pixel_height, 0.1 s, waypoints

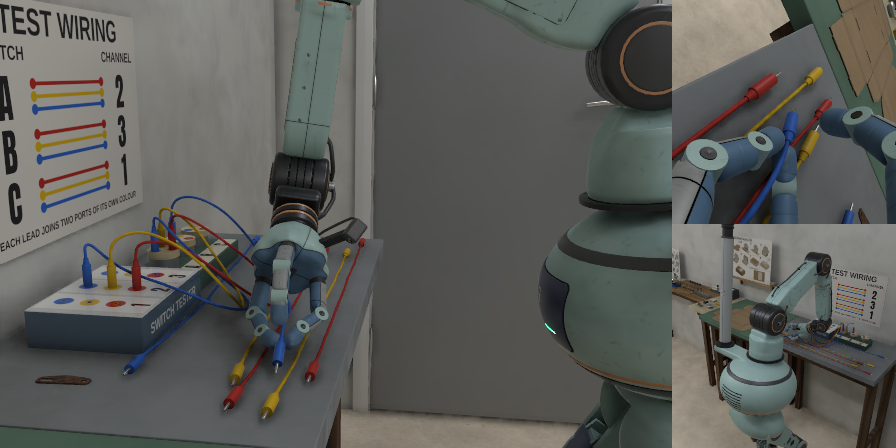R -57 278 704, -3 53 -85, -88 -42 -23, 20, tips 0 -8 147, 31 18 148, -8 5 147. Base. Camera 308, 0 22 98, 100 0 0

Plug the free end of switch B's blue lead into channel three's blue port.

R281333030502500500491t500500500i488493501m500500500 B500500500
